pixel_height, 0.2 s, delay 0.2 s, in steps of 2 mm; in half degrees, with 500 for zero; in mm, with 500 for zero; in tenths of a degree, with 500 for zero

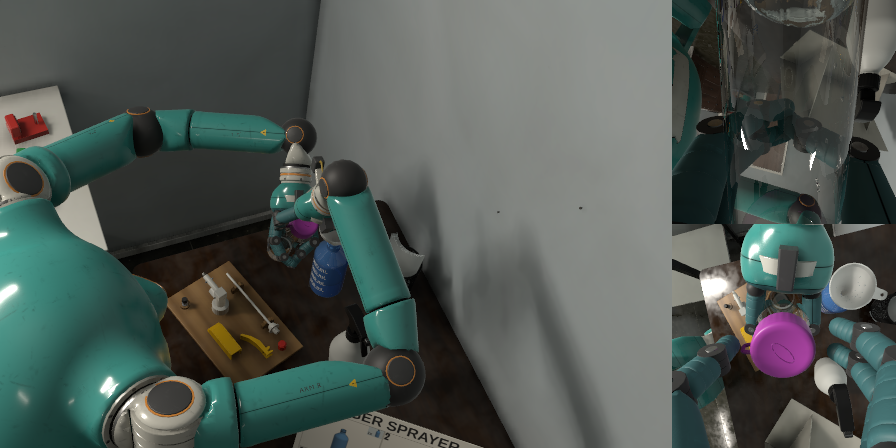R 88 1262 871, -18 94 30, 96 10 26, 74, tips 0 -46 146, 12 45 147, -12 45 147. L 71 1364 853, 1 54 -84, 99 14 10, 0, tips 0 4 141, 12 0 143, -12 1 143. Base. Camera 2300, 9 82 57, 99 -11 0

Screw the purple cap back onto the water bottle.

R305222519518411471501t500499500i500500500m500500500 L290261468500500500500t500480487i500514493m500514492 B500500500
